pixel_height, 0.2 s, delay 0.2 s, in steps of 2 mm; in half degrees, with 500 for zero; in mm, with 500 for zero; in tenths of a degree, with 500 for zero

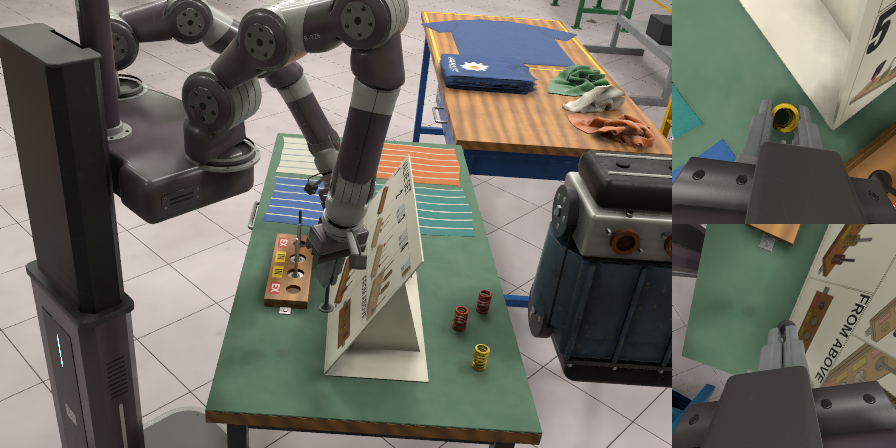R 28 746 1080, -13 97 21, 86 1 50, 6. L 95 879 1461, 37 84 -40, -74 0 -68, 26. Base. Camera 1732, 3 51 86, 100 -6 0

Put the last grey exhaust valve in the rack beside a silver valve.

R311254490502472500497 L353232427500500500495 B500500500
